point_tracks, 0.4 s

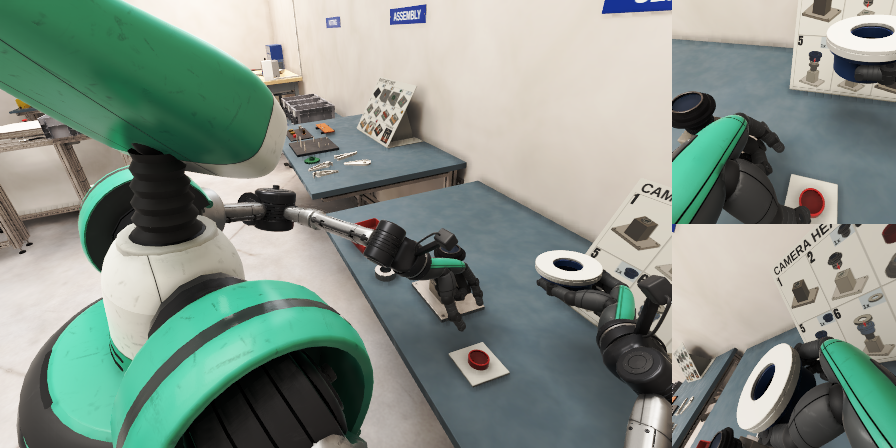R 377 94 607, -39 -25 88, 92 -20 35, 68, tips 17 13 125, 25 89 126, 4 103 125, -12 103 122, -28 101 104. L 249 161 674, 46 89 6, -66 39 -64, 44, tips 15 -6 124, 15 -87 125, 6 -44 74, -10 -40 66, -21 -39 60. Base. Camera 596, -8 -87 -49
0: (641.4, 312.9, 0.501)
1: (541.0, 285.8, 0.592)
2: (577.7, 272.7, 0.623)
3: (0.017, 0.013, 0.125)
4: (0.025, 0.089, 0.126)
5: (0.004, 0.103, 0.125)
6: (-0.012, 0.103, 0.122)
7: (-0.028, 0.101, 0.104)
10: (440.2, 252.9, 0.667)
11: (461.2, 319.4, 0.653)
12: (475.9, 300.7, 0.695)
13: (0.015, -0.006, 0.124)
14: (0.015, -0.087, 0.125)
15: (0.006, -0.044, 0.074)
16: (-0.010, -0.040, 0.066)
17: (-0.021, -0.039, 0.060)
base: (0.000, 0.000, 0.000)

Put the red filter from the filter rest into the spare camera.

0: (641.3, 313.2, 0.501)
1: (544.2, 284.9, 0.595)
2: (574.7, 273.9, 0.620)
3: (0.022, 0.043, 0.118)
4: (0.023, 0.065, 0.125)
7: (-0.028, 0.102, 0.104)
10: (447.8, 283.0, 0.668)
11: (468.5, 350.9, 0.650)
12: (485.6, 331.2, 0.688)
16: (-0.010, -0.040, 0.065)
